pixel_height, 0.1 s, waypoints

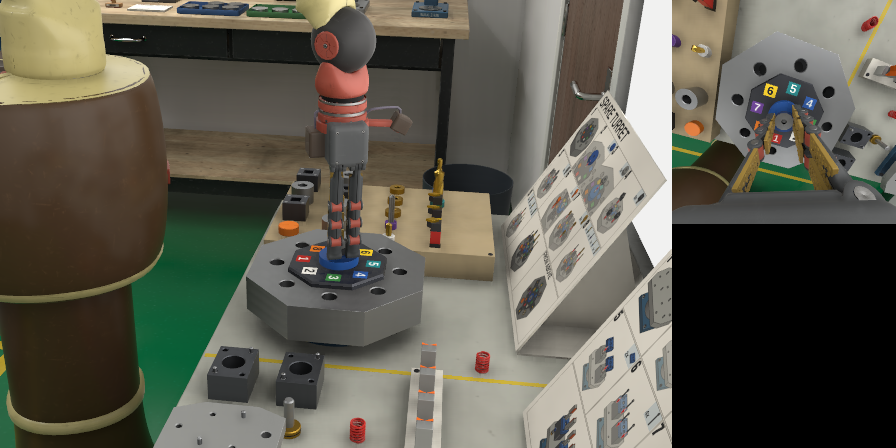R 15 492 1055, 1 100 0, 22 0 -98, 27. Base. Camera 572, 1 41 91, 100 -2 0

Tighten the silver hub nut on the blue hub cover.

R338237080500506500487 B500500500
